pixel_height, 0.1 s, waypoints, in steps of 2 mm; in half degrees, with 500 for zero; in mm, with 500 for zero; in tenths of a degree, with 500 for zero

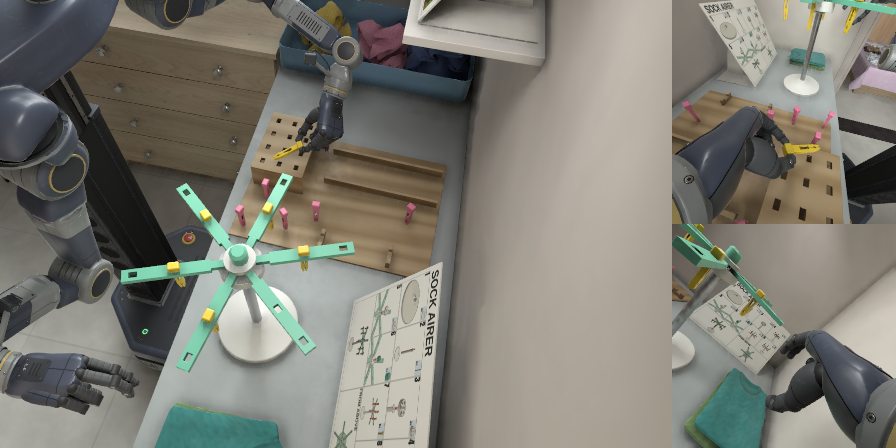R -332 841 188, 56 81 -17, 82 -57 1, 70, tips 15 4 125, 24 89 126, 6 89 125, -10 40 66, -21 39 60. L -53 965 800, -63 75 -17, -32 -5 95, 8, tips 15 -30 124, 15 -61 126, 6 -44 68, -10 -41 61, -21 -40 55. Base. Camera 1893, 3 86 51, 100 -3 0

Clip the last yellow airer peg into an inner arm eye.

R110390526500500500501t500499500i500500500m500500500r500500499l499501499 L301141482514493472492t500495499i501504499m500500500r500501500l500500500 B501500500
